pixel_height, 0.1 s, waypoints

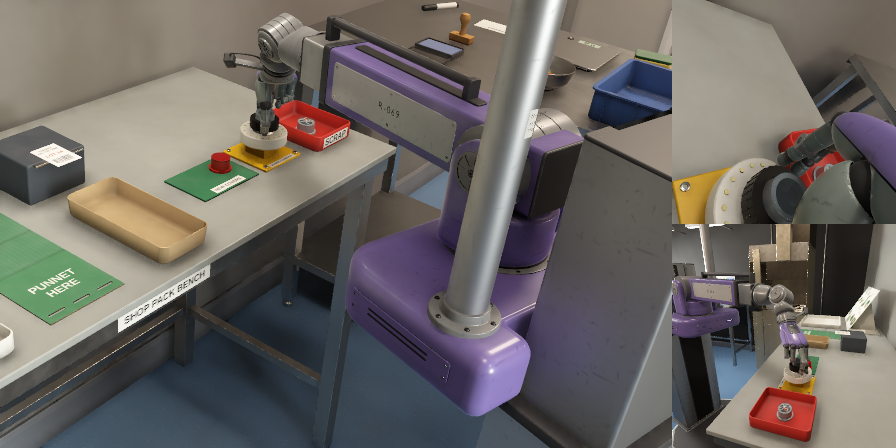R -55 699 1539, 1 100 -1, -7 1 100, 68, tips 15 6 122, 23 89 123, 6 89 123, -8 31 78, -18 32 69. Base. Camera 776, 6 51 86, 99 -12 0

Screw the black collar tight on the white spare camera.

R263118077501400501501t500500500i501501500m500500500r500500499l500500501 B500501500
